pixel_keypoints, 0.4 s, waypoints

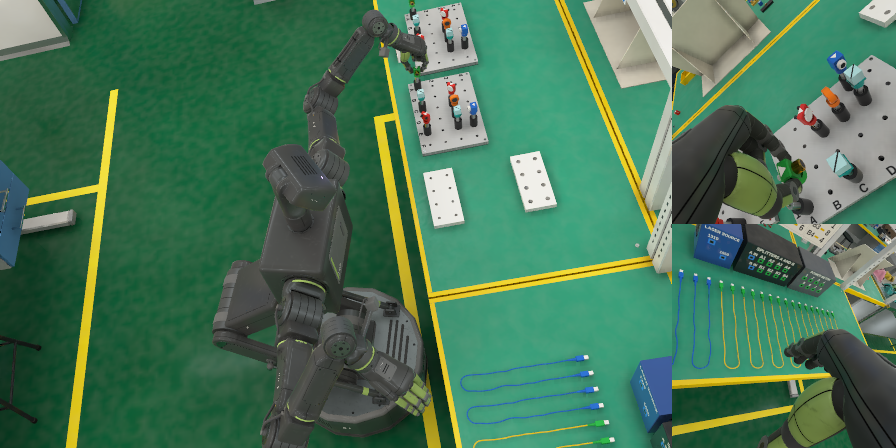R 139 346 1460, 19 53 83, 86 31 -40, 96, tips 15 -12 123, 21 106 124, 4 106 125, -13 107 122, -28 104 102. L 256 -492 2168, 19 54 82, -98 12 15, 8, tips 15 -31 124, 16 -63 125, 7 -45 63, -10 -43 56, -22 -42 51. Camera 1750, -19 -53 -83

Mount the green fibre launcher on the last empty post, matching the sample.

R557710500540723500588756500 L574220530575262529580260530t501488496i502512496m500500500r500500500l500500500
